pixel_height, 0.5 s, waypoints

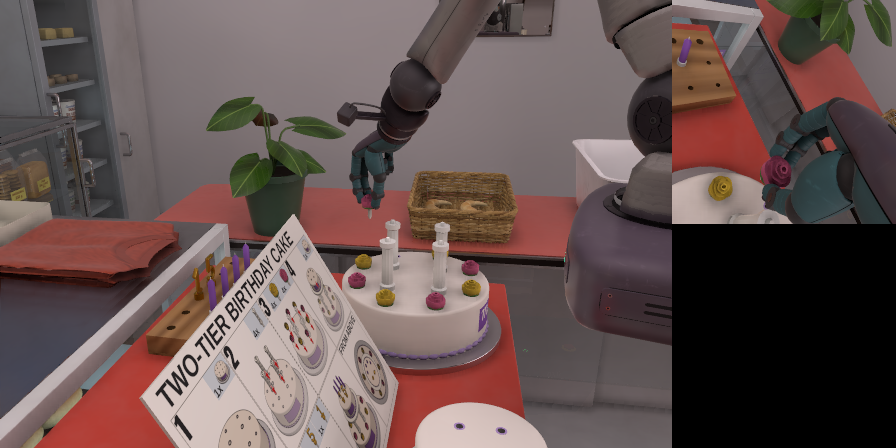R 53 321 1000, 0 100 1, -43 -1 90, 22, tips 15 27 124, 24 64 125, 6 63 125, -10 42 56, -22 41 51. Base. Camera 539, -1 35 94, 100 2 0

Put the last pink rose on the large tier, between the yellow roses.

R397229145499478499485t501515496i499493498m500493497r500500500l500500500
